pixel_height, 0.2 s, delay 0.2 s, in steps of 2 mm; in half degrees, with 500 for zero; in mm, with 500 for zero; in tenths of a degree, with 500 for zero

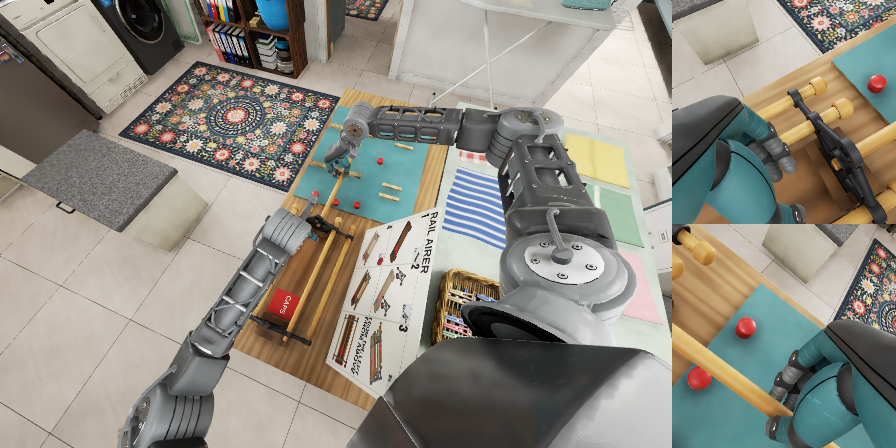R 22 639 488, 30 95 -11, -90 32 29, 10, tips 15 35 124, 24 60 125, 7 59 125, -10 43 56. L -78 610 244, 49 87 7, 80 -41 -45, 28, tips 15 -25 124, 23 -68 125, 6 -69 126, -10 -40 66. Base. Camera 1588, 0 91 42, 100 0 0

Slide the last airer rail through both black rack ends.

R340177475500500500490t501519493i499493498m499490495r500500500 L309235489500499508501t500500500i500499500m500499500r500500500 B500500500
